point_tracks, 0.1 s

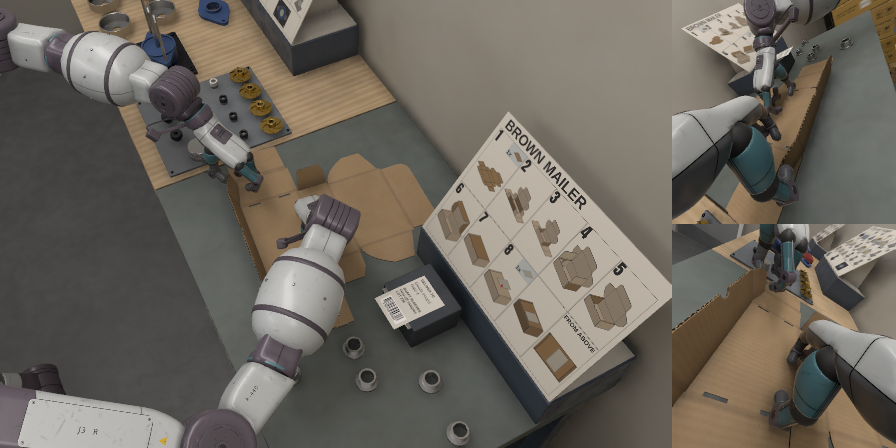R -53 39 1450, 1 59 81, -25 -78 57, 31, tips 24 23 135, 24 94 137, 9 55 93. L -223 -88 1487, 9 63 77, -89 -30 35, 29, tips 24 -24 133, 24 -93 135, 8 -54 93. Base. Camera 1201, 0 -59 -81
0: (308.8, 207.8, 1.353)
1: (313.7, 249.9, 1.435)
2: (308.5, 231.5, 1.464)
3: (0.024, 0.023, 0.135)
4: (0.024, 0.094, 0.137)
5: (0.009, 0.055, 0.093)
10: (225.2, 146.4, 1.394)
11: (228.0, 181.2, 1.495)
12: (246.1, 187.2, 1.478)
13: (0.024, -0.024, 0.133)
14: (0.024, -0.093, 0.135)
15: (0.008, -0.054, 0.093)
base: (0.000, 0.000, 0.000)

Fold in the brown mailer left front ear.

0: (307.8, 212.0, 1.369)
1: (313.5, 255.8, 1.447)
2: (307.6, 236.0, 1.481)
3: (0.024, 0.022, 0.135)
4: (0.022, 0.105, 0.142)
5: (0.009, 0.054, 0.093)
10: (242.0, 145.8, 1.393)
11: (243.6, 180.7, 1.495)
12: (261.8, 186.7, 1.478)
